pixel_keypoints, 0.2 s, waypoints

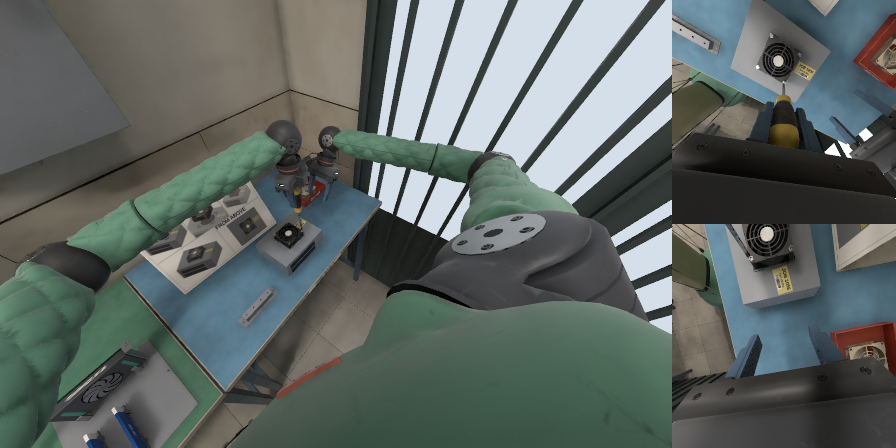R -71 -118 877, -26 84 48, -81 -46 36, 66. L -128 -77 715, 0 64 77, 32 -73 61, 29. Base. Head -38 50. Camera 766, 0 -64 -77

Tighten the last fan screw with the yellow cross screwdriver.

R488409499490460500473447500 L453416503460460490458467515 B500500500 E502500
